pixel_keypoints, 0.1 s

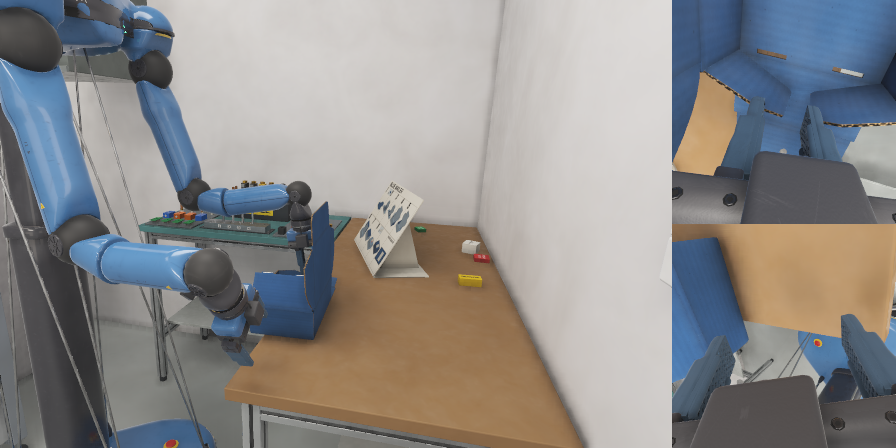R -166 222 804, 16 66 74, -15 75 -64, 92. L -76 132 1191, 13 97 22, -98 9 19, 33. Base. Camera 507, 3 -97 -25

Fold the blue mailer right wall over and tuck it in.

R397619502 L467510501463569502482567501 B500500500
